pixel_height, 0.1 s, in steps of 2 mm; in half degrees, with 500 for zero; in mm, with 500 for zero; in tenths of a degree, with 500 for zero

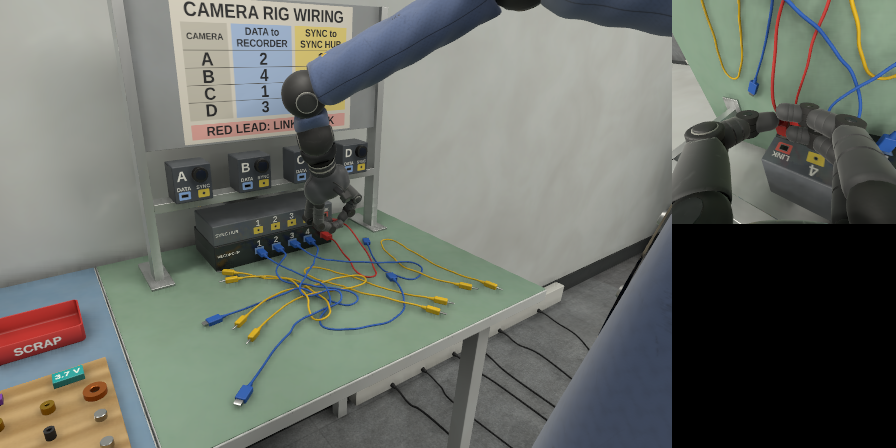R 8 414 1018, 18 89 42, -82 37 -44, 2, tips 0 -18 162, 15 0 158, -15 14 161. Base. Camera 1296, 1 38 93, 100 -2 0

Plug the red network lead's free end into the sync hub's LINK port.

R332221441505502492498t500514490i500497498m500489496 B500500498
